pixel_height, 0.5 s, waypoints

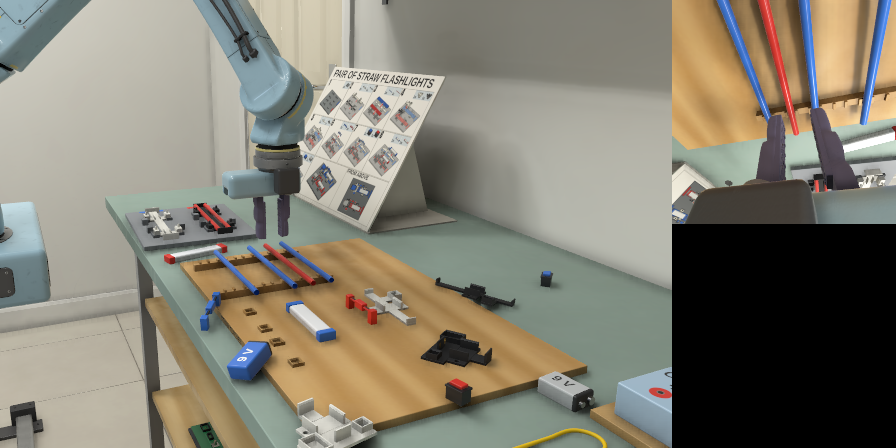R -82 270 947, 0 100 0, -90 0 -44, 22. Base. Camera 333, 0 27 96, 100 0 0

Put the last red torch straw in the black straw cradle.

R292237058500500500500
